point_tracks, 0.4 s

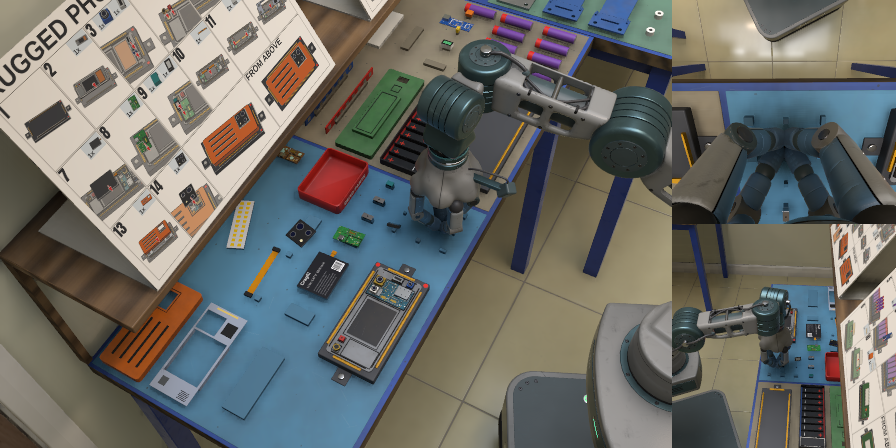R 177 -8 1266, 8 58 81, -97 24 -8, 4, tips 0 -10 158, 10 0 158, 0 13 159, -12 0 159. Base. Camera 1061, -8 -58 -81
0: (445.7, 171.9, 1.169)
1: (449.8, 216.5, 1.267)
2: (435.7, 220.1, 1.265)
3: (0.000, -0.010, 0.158)
4: (0.010, 0.000, 0.158)
5: (0.000, 0.013, 0.159)
6: (-0.012, 0.000, 0.159)
base: (0.000, 0.000, 0.000)

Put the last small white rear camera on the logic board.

0: (445.4, 170.7, 1.167)
1: (448.4, 215.8, 1.265)
2: (436.7, 218.8, 1.263)
3: (0.000, -0.001, 0.154)
4: (-0.001, 0.000, 0.152)
5: (0.000, 0.001, 0.153)
6: (0.001, 0.000, 0.152)
